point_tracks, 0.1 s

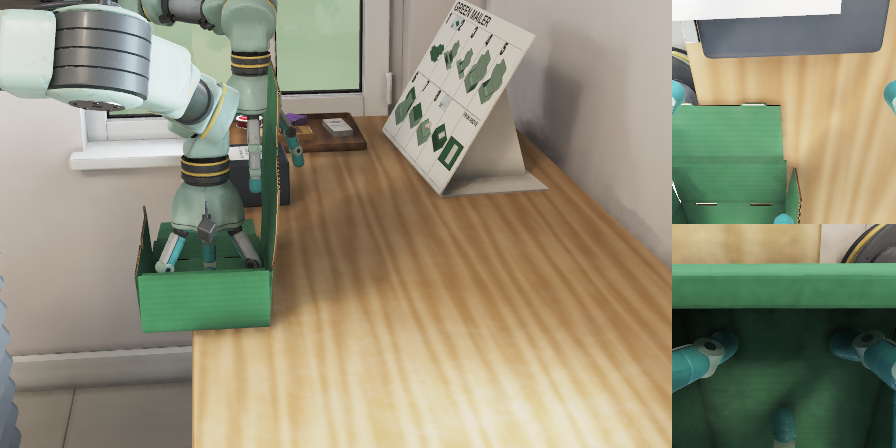R -161 85 1382, 0 94 34, -92 -14 38, 74, tips 0 -45 147, 39 23 147, -39 23 147. L -127 -86 1661, 0 94 34, 81 -20 56, 142, tips 0 83 147, 71 -41 146, -71 -41 147. Base. Camera 1355, 0 -94 -34
0: (206.0, 200.7, 1.341)
1: (242.0, 295.6, 1.364)
2: (177.9, 283.6, 1.400)
3: (0.000, -0.045, 0.147)
4: (0.039, 0.023, 0.147)
5: (-0.039, 0.023, 0.147)
10: (250.7, 90.4, 1.620)
11: (296.1, 158.3, 1.706)
12: (206.6, 176.3, 1.616)
13: (0.000, 0.083, 0.147)
14: (0.071, -0.041, 0.146)
15: (-0.071, -0.041, 0.147)
base: (0.000, 0.000, 0.000)

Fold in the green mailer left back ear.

0: (205.6, 208.8, 1.345)
1: (241.8, 303.2, 1.368)
2: (177.8, 291.2, 1.403)
4: (0.038, 0.023, 0.147)
10: (268.4, 101.5, 1.628)
11: (313.0, 168.1, 1.715)
12: (224.9, 187.3, 1.625)
13: (0.000, 0.082, 0.146)
14: (0.071, -0.041, 0.147)
15: (-0.071, -0.041, 0.146)
